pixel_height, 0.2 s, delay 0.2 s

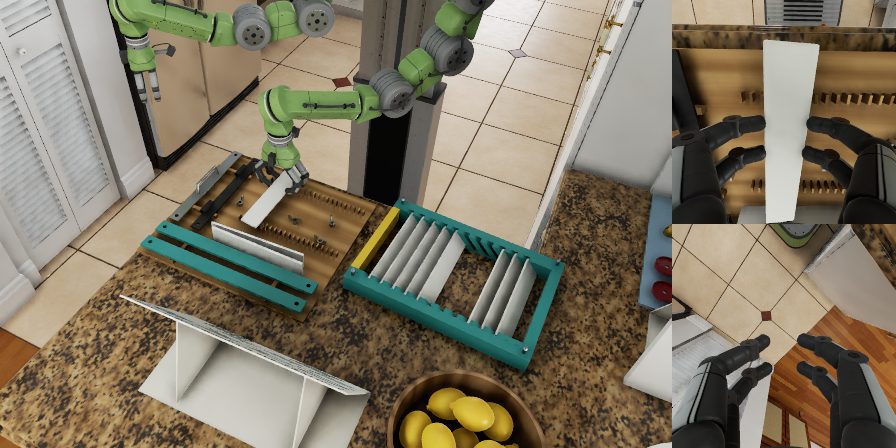R -492 912 1369, 0 100 0, 29 0 -96, 29, tips 18 -23 147, 18 23 147, -18 23 147, -18 -22 146. L -109 1007 1103, 0 100 0, 90 0 -44, 39, tips 18 29 131, 18 -25 130, -18 -26 130, -18 28 131. Base. Camera 1053, 2 72 69, 100 -3 0

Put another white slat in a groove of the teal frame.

R149092141i500500500m500500500r500500500 L280175083500500500485t500496498i500506498m500507497r500492497 B500500500
